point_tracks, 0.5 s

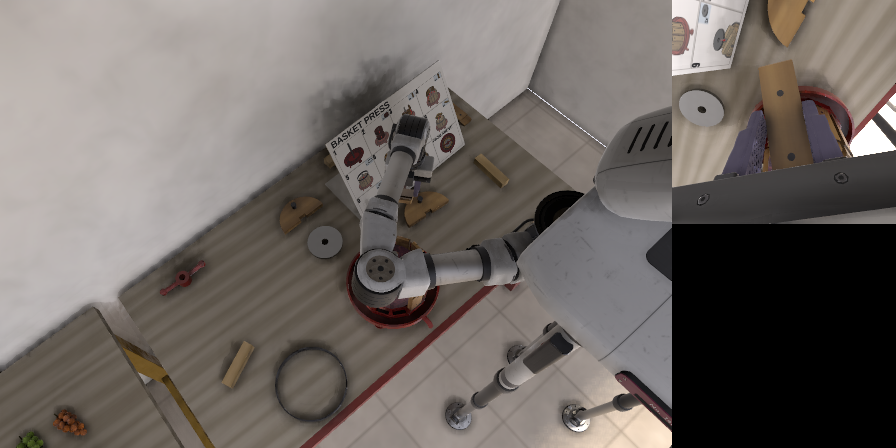R 181 -88 1350, 6 52 85, 97 17 -17, 35. Base. Camera 2147, -8 -44 -90
0: (408.8, 159.4, 1.247)
1: (395.3, 187.1, 1.354)
2: (416.7, 190.4, 1.345)
base: (0.000, 0.000, 0.000)

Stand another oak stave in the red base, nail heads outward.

0: (368.9, 175.6, 1.289)
1: (365.9, 214.7, 1.368)
2: (384.0, 209.5, 1.370)
